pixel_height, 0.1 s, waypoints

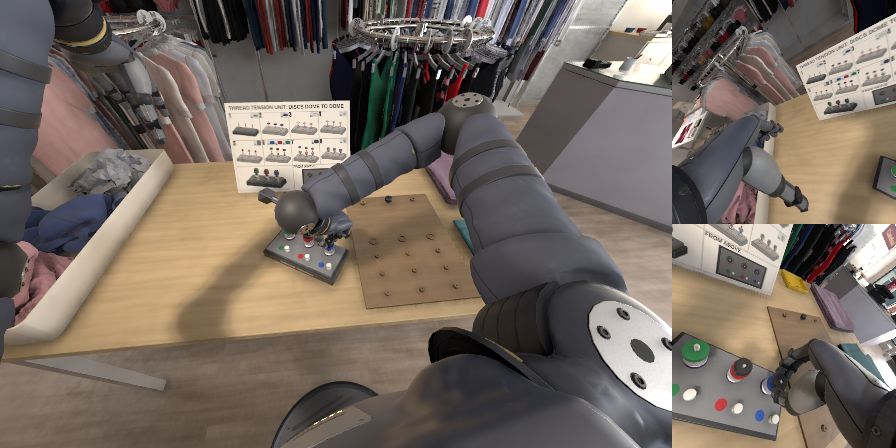R -18 457 358, -1 100 0, 57 1 82, 18, tips 16 30 124, 24 63 125, 6 63 124, -10 43 56, -22 42 51. L -305 169 391, 0 100 0, 47 0 -88, 96, tips 15 12 123, 21 -106 124, 4 -106 125, -13 -107 122, -28 -104 102. Base. Camera 545, 0 74 67, 100 0 0

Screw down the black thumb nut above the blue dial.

R328239089500514499485t502514496i499493498m500494498r500499501l501500500 L159120379 B501500500
